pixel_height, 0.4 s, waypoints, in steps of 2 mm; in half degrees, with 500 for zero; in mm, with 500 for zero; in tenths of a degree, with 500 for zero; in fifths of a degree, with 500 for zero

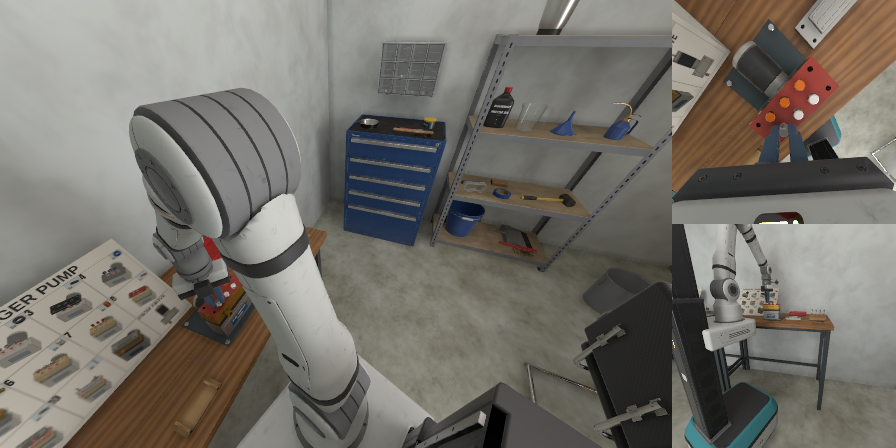R -323 546 330, 0 100 0, 88 0 47, 12. Base. Head -51 40. Camera 1496, 0 64 76, 100 0 0

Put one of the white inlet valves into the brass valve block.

R216300471500500500488 B500500500
